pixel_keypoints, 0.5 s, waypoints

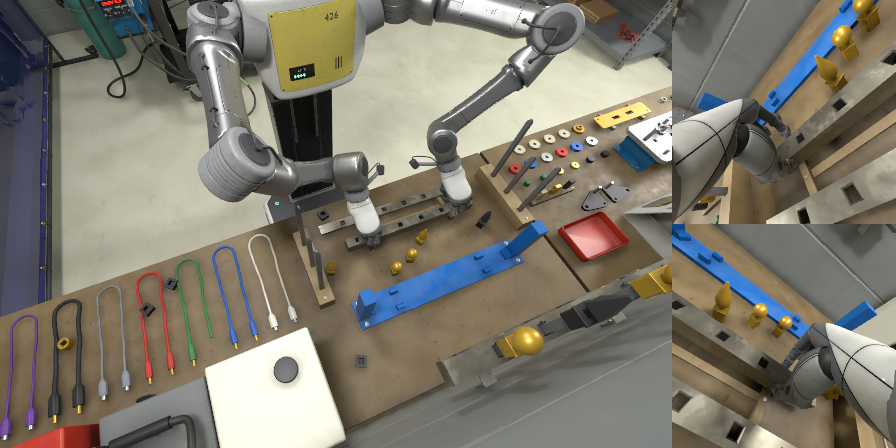R 95 36 980, 0 47 88, 37 82 -44, 12, tips 15 31 134, 16 70 134, 7 47 74, -11 43 66. L 357 -54 1028, 23 38 90, -38 -81 44, 11, tips 15 -31 134, 29 -71 135, 7 -47 74, -11 -43 66. Base. Camera 1727, 0 -47 -88

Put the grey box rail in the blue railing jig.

R536479468531506469533514474t503530488i506471488m500501494r500502495 L620436471614462472618469476t506468488i493530487m500500494r500498495 B500500500
